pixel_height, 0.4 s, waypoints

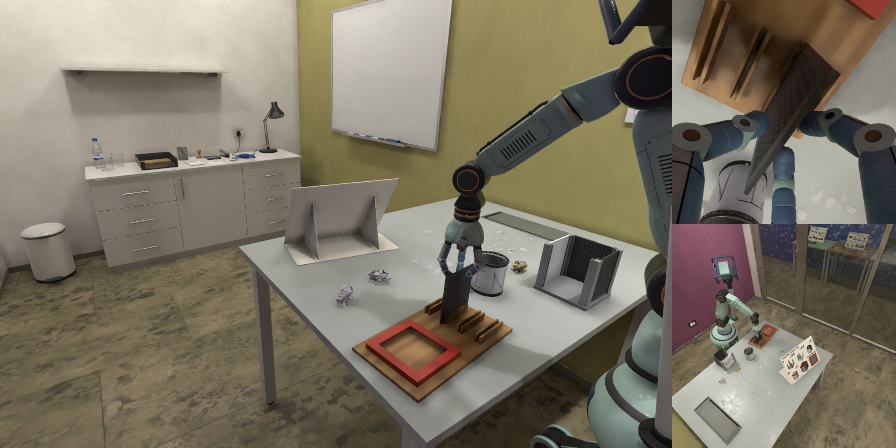R 318 456 846, 1 100 0, -62 0 78, 26, tips 0 -22 147, 18 11 146, -18 10 147. Base. Camera 594, 0 36 93, 100 -1 0

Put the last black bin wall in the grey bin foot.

R458273135500500500492t500506500i497498501m504498500 B500500500
